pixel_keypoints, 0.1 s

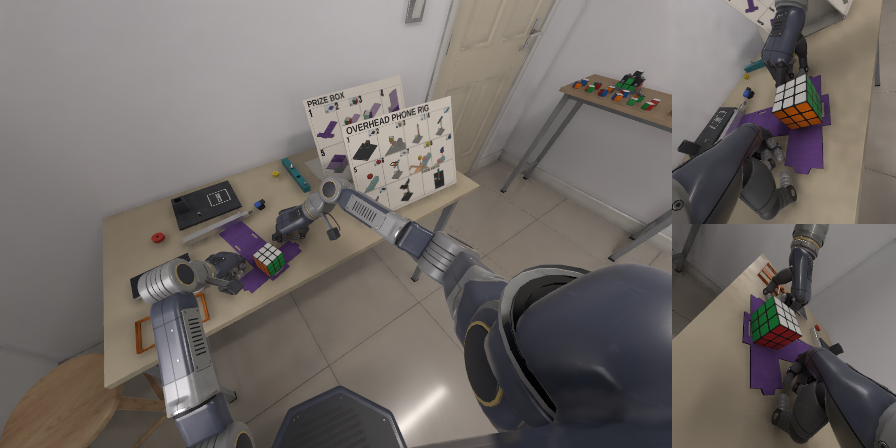R -142 49 760, -20 51 84, -94 13 -30, 5, tips 17 32 105, 18 62 108, 6 44 75, -10 40 66, -21 39 60. L -265 156 670, 0 65 76, -16 75 -65, 6, tips 18 -32 106, 18 -62 107, 6 -44 74, -10 -40 66, -21 -39 60. Base. Camera 603, 0 -66 -75

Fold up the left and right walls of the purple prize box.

R455493501458522503447524499t500499501i500500500m500500500r500500499l500501500 L388547502400593498405576505t500499499i499499500m500500500r500500499l500500500 B500500500
